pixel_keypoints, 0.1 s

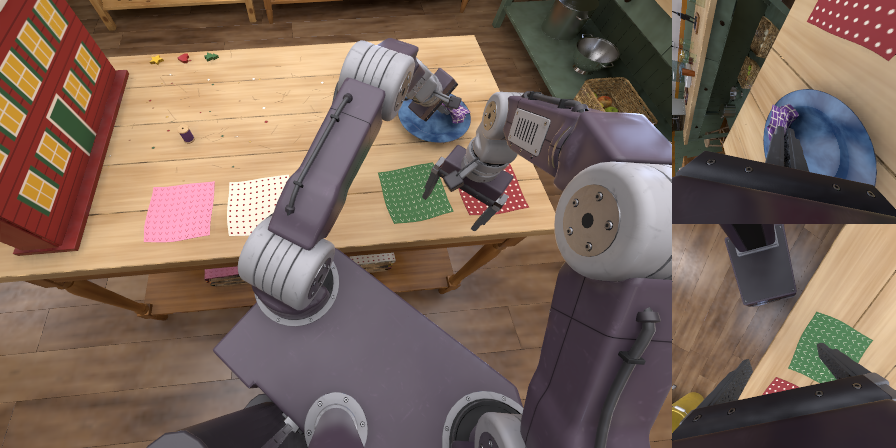R 250 -34 675, 0 44 90, -77 -57 28, 110. L 309 -323 874, 58 -5 81, -58 68 46, 4. Camera 698, 0 -44 -90

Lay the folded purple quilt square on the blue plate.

R636426500641500500589450500 L588320514599343515607329511
